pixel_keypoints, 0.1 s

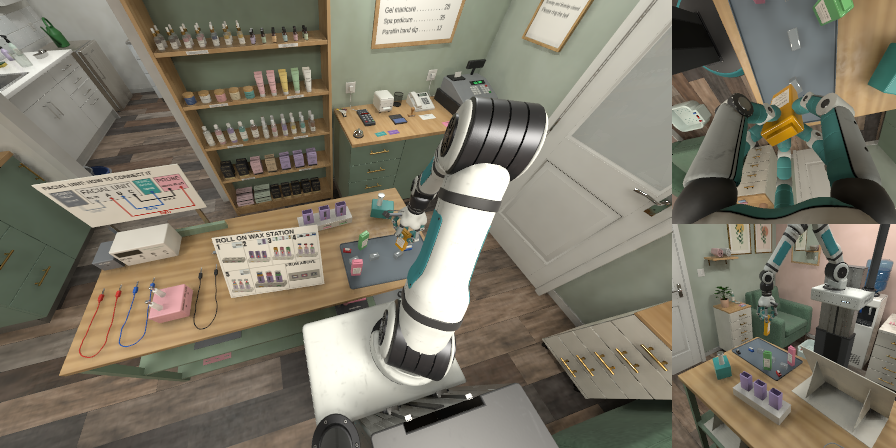R 280 38 906, 0 61 80, 81 -46 36, 24, tips 0 -20 143, 27 -8 146, 12 17 143, -12 17 143, -29 -9 146. Base. Head -14 53. Camera 1003, 0 -61 -80

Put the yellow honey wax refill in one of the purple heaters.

R565475512555507513559501509t500502499i482505491m497493497r504494497l518505492 B500500500
